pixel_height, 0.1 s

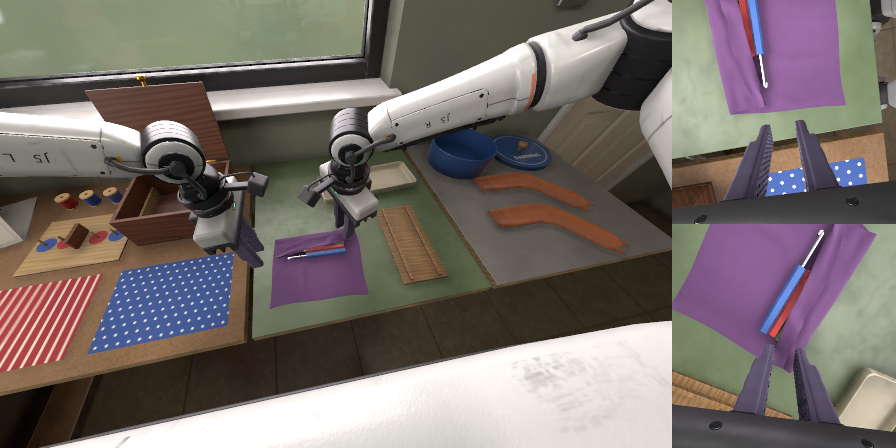R 20 433 325, -1 99 13, -53 -11 84, 24. L -172 422 246, 12 99 1, 16 0 -99, 28. Base. Head -10 52. Camera 495, 0 79 62, 100 0 0

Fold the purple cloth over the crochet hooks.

R345227061494514504500 L262248070500500501500 E500500
